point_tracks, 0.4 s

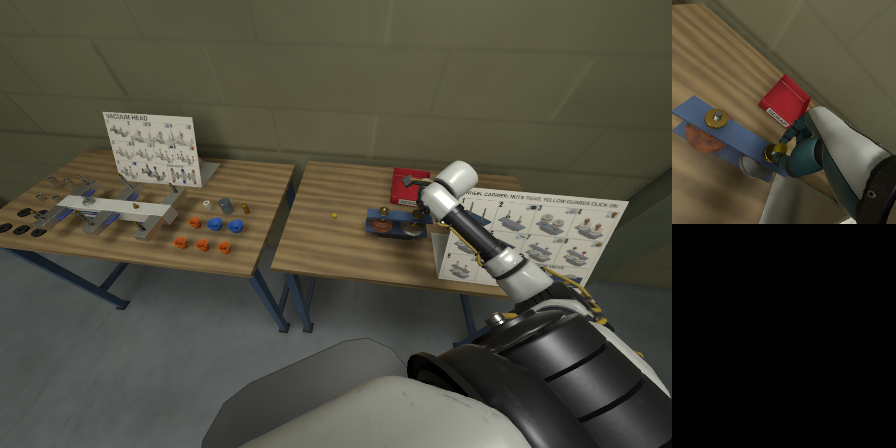R 274 -56 748, 0 64 77, 11 -76 64, 4, tips 15 33 124, 15 61 125, 7 45 63, -10 43 55, -22 42 51. Base. Head -22 50. Camera 692, 0 -64 -77
0: (430.8, 176.4, 0.656)
1: (419.5, 208.4, 0.741)
2: (418.6, 203.1, 0.756)
3: (0.015, 0.033, 0.124)
4: (0.015, 0.061, 0.125)
5: (0.007, 0.045, 0.063)
6: (-0.010, 0.043, 0.055)
7: (-0.022, 0.042, 0.051)
base: (0.000, 0.000, 0.000)
head: (-0.384, 0.872)

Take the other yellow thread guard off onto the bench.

0: (431.5, 174.7, 0.652)
1: (420.0, 206.6, 0.738)
2: (419.3, 202.2, 0.750)
3: (0.016, 0.044, 0.121)
4: (0.017, 0.048, 0.121)
5: (0.006, 0.045, 0.063)
7: (-0.021, 0.041, 0.051)
